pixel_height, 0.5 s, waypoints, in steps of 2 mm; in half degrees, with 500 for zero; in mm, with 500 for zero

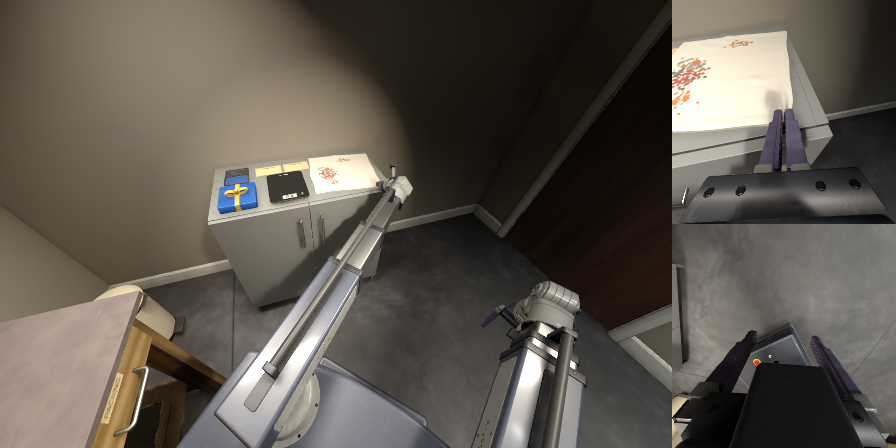R 481 703 235, 0 100 0, 50 0 -87, 80. L 198 589 857, -14 52 84, 99 0 17, 4. Camera 1406, 0 70 71, 100 0 0

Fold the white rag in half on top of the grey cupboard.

R498336352 L377179420516492487501
